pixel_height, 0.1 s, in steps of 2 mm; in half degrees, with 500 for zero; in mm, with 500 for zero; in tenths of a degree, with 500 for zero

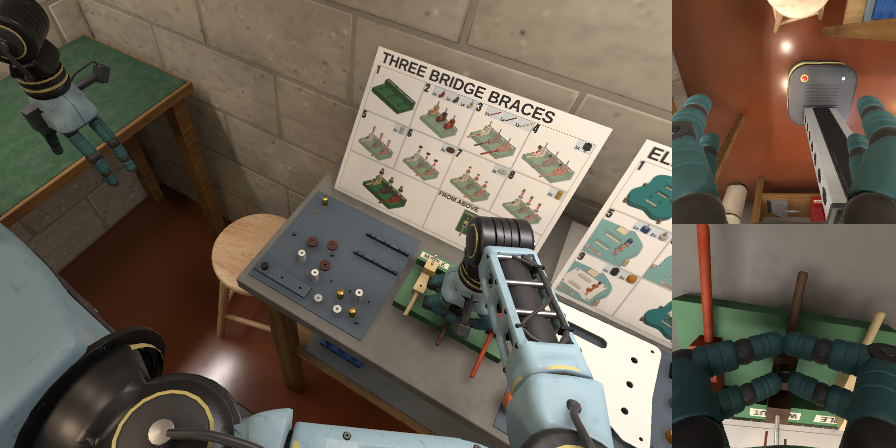R 219 664 296, 0 100 0, -93 1 38, 0, tips 19 -7 108, 19 6 107, -19 10 109, -19 -10 109. L -392 506 500, 0 100 0, 86 0 -52, 112, tips 19 66 131, 19 -66 131, -19 -66 131, -19 66 131. Base. Camera 1553, 2 81 59, 100 -2 0

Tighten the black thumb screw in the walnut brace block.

R448309444500576500500t500502499i500497498m500493496r500506497 L091155524 B500500500
